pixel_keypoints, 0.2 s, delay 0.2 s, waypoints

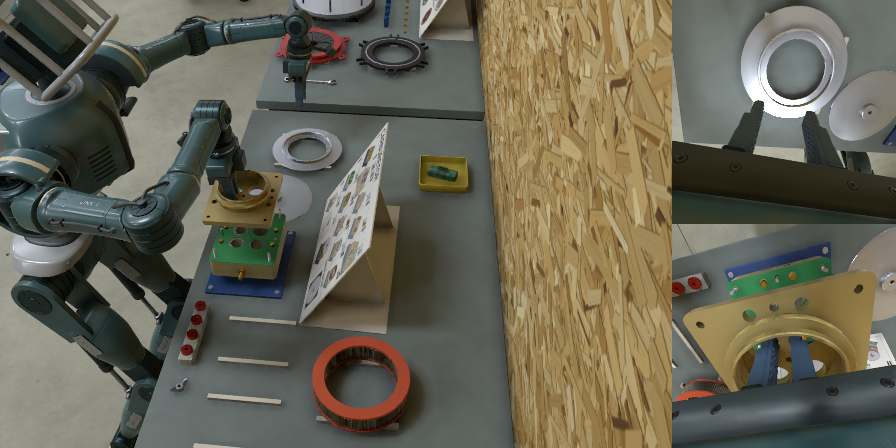R -228 -65 1511, 9 73 68, 10 -68 72, 14. L -98 -347 1902, -1 84 55, -10 54 -83, 43. Base. Camera 2019, -1 -73 -68

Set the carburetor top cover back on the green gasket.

R385391501396460504397451497 L463249500462318500466305500 B500500501
